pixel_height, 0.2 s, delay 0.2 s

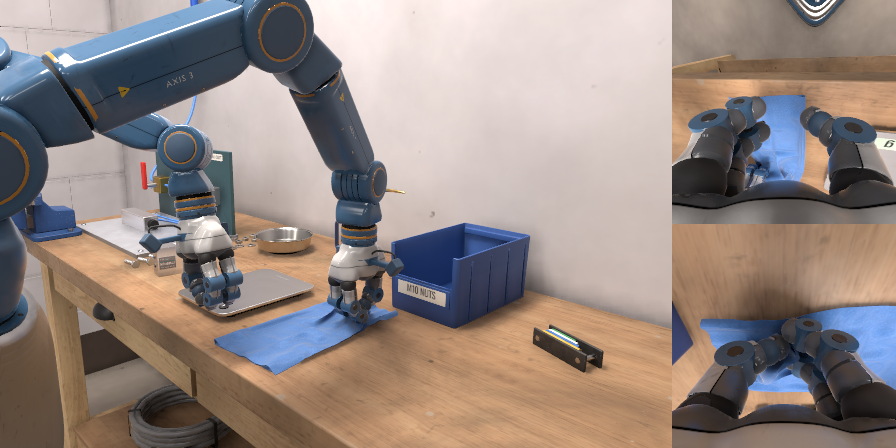R 37 351 880, 0 100 0, -75 0 -66, 0, tips 0 -7 111, 17 7 113, -16 8 113. L -192 290 794, 14 98 -15, -66 21 72, 30, tips 0 27 116, 15 -26 117, -15 -25 117. Camera 385, 0 23 97, 100 0 0

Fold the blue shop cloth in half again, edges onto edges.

R358314023501500500500t500504497i498496498m501496497 L209291095500500500501t500500500i500500500m500500500
